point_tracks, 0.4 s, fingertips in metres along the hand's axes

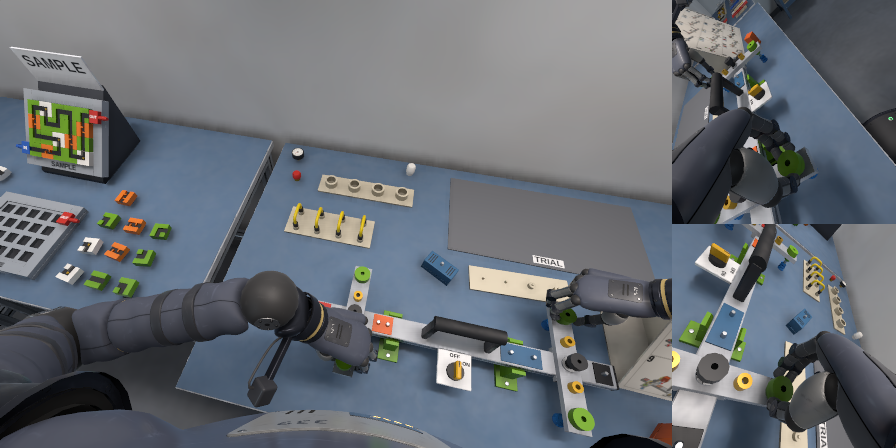R 431 171 593, 0 53 85, -89 -39 24, 23, tips 16 27 124, 23 63 124, 6 65 125, -10 43 56, -22 42 51. L 15 233 550, 0 54 84, -98 -17 12, 23, tips 15 -27 124, 24 -65 126, 5 -64 125, -10 -43 56, -22 -42 51. Base. Head 6 57. Camera 690, 0 -55 -84
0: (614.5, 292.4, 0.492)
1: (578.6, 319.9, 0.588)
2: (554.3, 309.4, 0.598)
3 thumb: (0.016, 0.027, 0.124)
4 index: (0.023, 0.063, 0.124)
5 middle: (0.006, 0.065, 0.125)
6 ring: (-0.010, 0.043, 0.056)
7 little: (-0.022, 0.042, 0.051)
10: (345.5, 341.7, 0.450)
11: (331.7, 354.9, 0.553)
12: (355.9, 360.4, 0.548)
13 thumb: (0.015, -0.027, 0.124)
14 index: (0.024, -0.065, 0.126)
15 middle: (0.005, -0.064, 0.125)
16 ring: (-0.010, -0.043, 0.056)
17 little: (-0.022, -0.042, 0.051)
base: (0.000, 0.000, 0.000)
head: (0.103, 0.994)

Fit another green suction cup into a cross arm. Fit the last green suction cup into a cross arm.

0: (609.8, 294.8, 0.500)
1: (570.8, 319.5, 0.598)
2: (555.6, 312.9, 0.605)
3 thumb: (0.016, 0.038, 0.121)
4 index: (0.023, 0.059, 0.123)
5 middle: (0.006, 0.059, 0.123)
7 little: (-0.021, 0.041, 0.052)
10: (345.3, 343.6, 0.459)
11: (335.9, 357.2, 0.561)
12: (351.3, 360.7, 0.558)
13 thumb: (0.017, -0.045, 0.119)
14 index: (0.022, -0.053, 0.122)
15 middle: (0.006, -0.057, 0.123)
16 ring: (-0.011, -0.043, 0.056)
17 little: (-0.021, -0.042, 0.051)
head: (0.102, 0.993)
